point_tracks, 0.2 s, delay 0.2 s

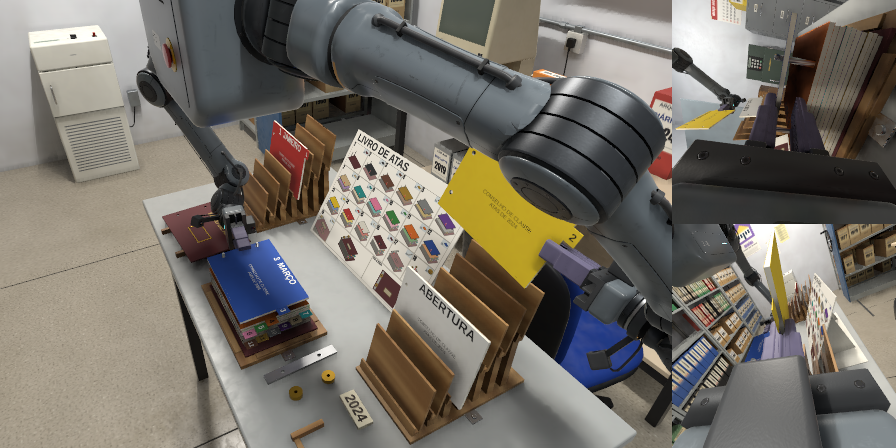R 314 39 709, -55 -53 64, 79 -9 60, 4. L -210 61 1127, 36 55 -75, -2 81 58, 20. Base. Camera 773, 0 -82 -57
0: (630.3, 302.8, 0.632)
1: (547.8, 251.2, 0.702)
2: (556.5, 249.1, 0.716)
10: (232.9, 221.2, 1.217)
11: (244.3, 256.5, 1.139)
12: (242.7, 242.9, 1.115)
base: (0.000, 0.000, 0.000)

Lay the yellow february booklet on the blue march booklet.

0: (559.7, 348.2, 0.618)
1: (487.1, 285.2, 0.685)
2: (494.1, 285.3, 0.699)
10: (233.2, 221.7, 1.219)
11: (244.5, 256.3, 1.139)
12: (243.4, 246.1, 1.121)
